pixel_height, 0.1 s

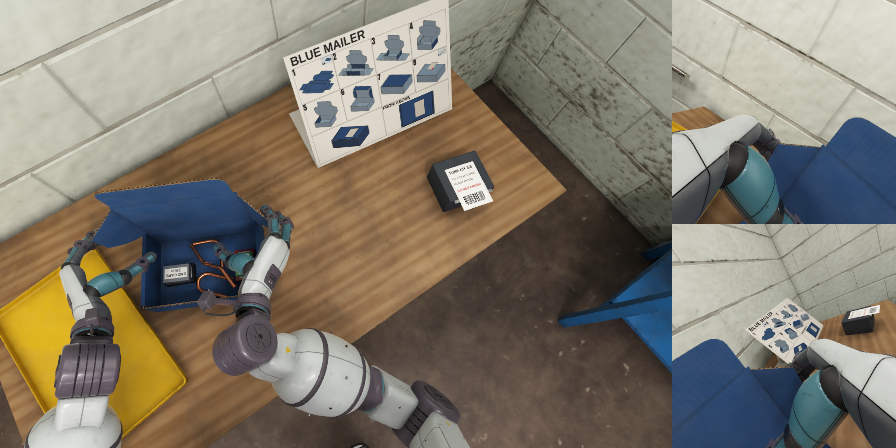R -190 790 263, -54 50 67, 78 0 63, 100, tips 21 -3 153, 30 117 155, 5 118 154. L -437 789 225, 32 50 80, 93 0 -37, 99, tips 21 2 153, 30 -116 155, 6 -118 154. Base. Camera 978, 0 94 33, 100 0 0

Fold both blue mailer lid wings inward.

R243234189500494500499t500500500i500499500m500500500 L123252189500507500499t500500500i500502500m500501499 B500500500
